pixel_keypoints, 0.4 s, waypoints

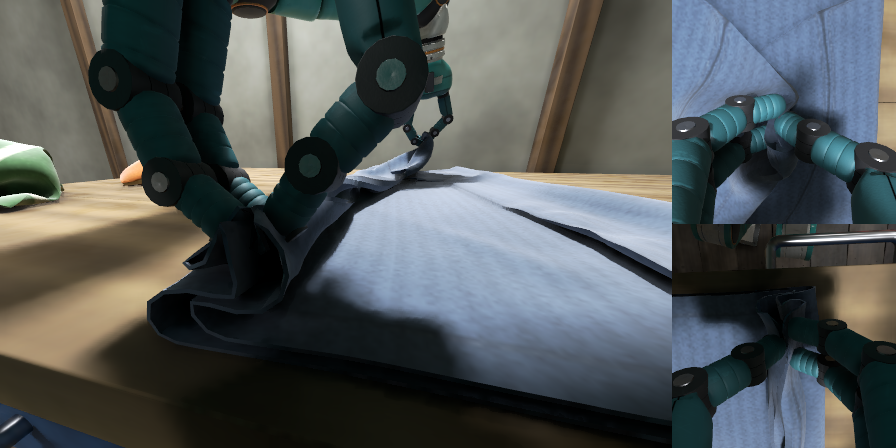R -26 -7 87, -3 98 18, -98 -7 20, 1, tips 0 -8 142, 12 10 145, -12 10 145. L 205 -190 506, 23 79 57, 96 -7 -28, 0, tips 0 3 140, 12 -7 144, -12 -10 145. Base. Head 25 18. Camera 878, 0 -95 -31

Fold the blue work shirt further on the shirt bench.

R443069532467510529429506518t500522487i500481490m500480490 L601316522604400517594403517t500482488i500517492m500520491 B500500500 E500500
